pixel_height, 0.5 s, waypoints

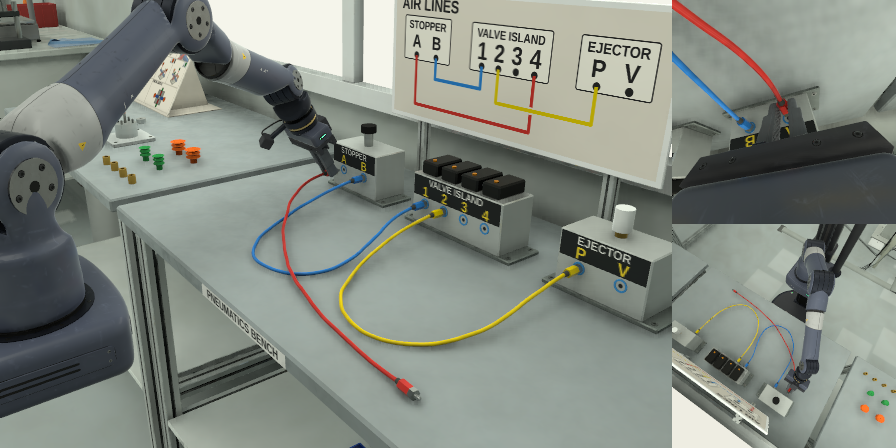R -19 445 1366, 40 87 29, -58 0 81, 14. Base. Camera 505, 0 39 92, 100 1 0

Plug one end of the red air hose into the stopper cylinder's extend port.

R336167059500500500486
